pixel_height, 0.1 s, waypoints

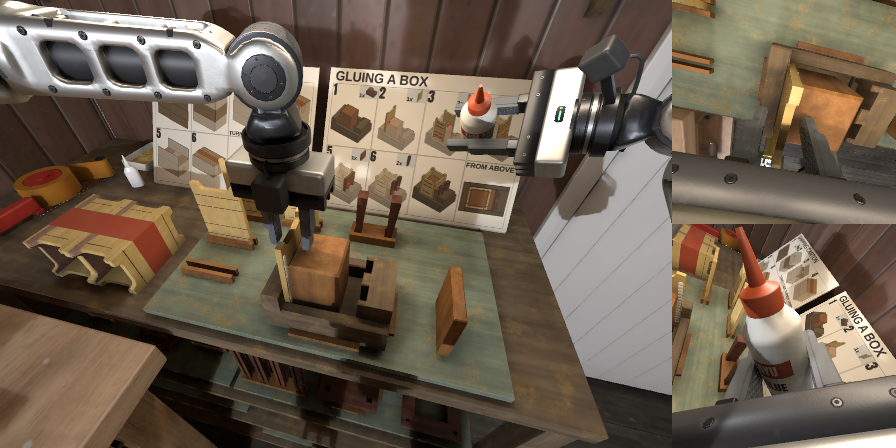R 171 164 379, -78 27 56, 25 -68 68, 39. L -61 275 281, 0 100 0, 97 0 -24, 35. Base. Head 14 42. Camera 429, 0 67 74, 100 0 0

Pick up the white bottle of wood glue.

R460126266501499500498 L289227170500500499500 B500500501 E497498
